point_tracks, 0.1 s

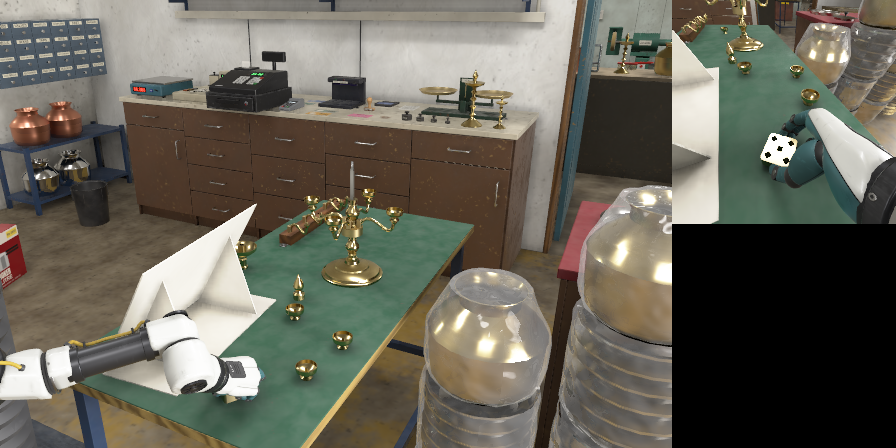R -207 325 1142, -26 61 75, 88 -18 45, 44, tips 15 18 124, 24 77 125, 7 77 125, -10 40 60, -21 40 54. Base. Camera 740, -1 -93 -37
0: (239.2, 360.1, 1.052)
1: (215.9, 390.9, 1.127)
2: (246.5, 381.0, 1.156)
3: (0.015, 0.018, 0.124)
4: (0.024, 0.077, 0.125)
5: (0.007, 0.077, 0.125)
6: (-0.010, 0.040, 0.060)
7: (-0.021, 0.040, 0.054)
base: (0.000, 0.000, 0.000)

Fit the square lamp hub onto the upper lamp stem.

0: (239.1, 358.1, 1.050)
1: (219.4, 387.9, 1.129)
2: (242.7, 380.4, 1.151)
3: (0.016, 0.039, 0.120)
4: (0.023, 0.066, 0.123)
5: (0.006, 0.066, 0.123)
6: (-0.010, 0.041, 0.058)
7: (-0.021, 0.040, 0.053)
